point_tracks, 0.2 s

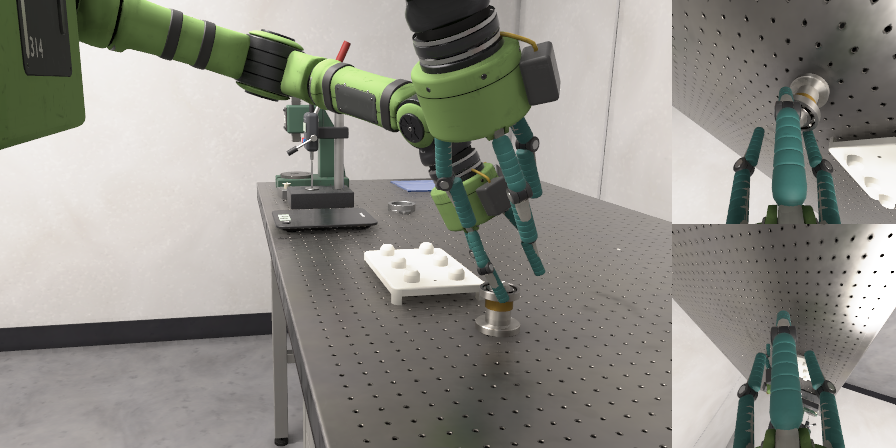R 150 -12 532, 37 80 48, -71 58 -41, 61. L 220 71 774, 47 87 16, -88 44 18, 60. Camera 310, 0 -97 -23
0: (470.1, 83.9, 0.475)
1: (533.8, 183.3, 0.549)
2: (479.0, 235.8, 0.516)
10: (468.2, 195.7, 0.754)
11: (479.9, 292.1, 0.781)
12: (538.8, 265.4, 0.767)

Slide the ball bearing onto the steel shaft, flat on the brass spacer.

0: (470.2, 83.9, 0.475)
1: (533.9, 183.3, 0.549)
2: (479.1, 235.8, 0.516)
10: (468.1, 196.3, 0.755)
11: (474.3, 295.0, 0.783)
12: (544.4, 263.3, 0.766)
